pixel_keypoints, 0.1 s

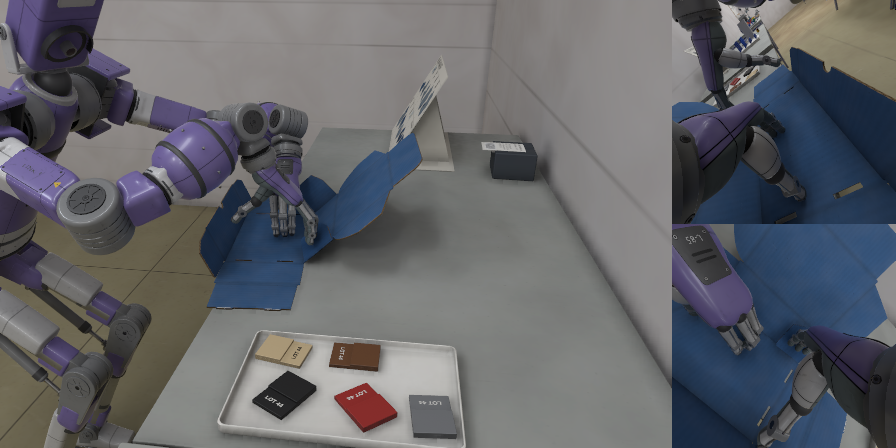R -124 11 1094, -30 88 36, 95 23 22, 96, tips 15 -25 115, 23 119 116, 4 120 117, -12 120 113. L -120 -6 1232, 1 92 40, 1 -40 92, 88, tips 15 6 125, 21 -96 126, 3 -98 125, -13 -99 122. Base. Camera 1300, 1 -91 -41

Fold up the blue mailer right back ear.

R445414476399491475458511477t500500501i499502499m500500500r500499500 L442426505446489503442518509t500496501i500501500m501500501r500500500 B500500500
